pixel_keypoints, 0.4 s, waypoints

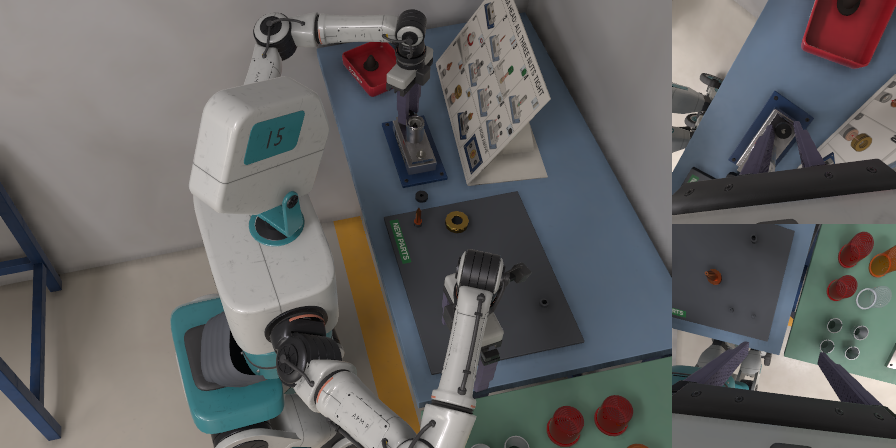R 228 224 1376, 4 59 81, 32 76 -57, 128. L 175 -267 1871, 5 59 81, 57 -68 46, 36. Base. Camera 1425, -4 -59 -81

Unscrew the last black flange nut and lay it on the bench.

R633637500 L572278500580326498562342502 B500500500
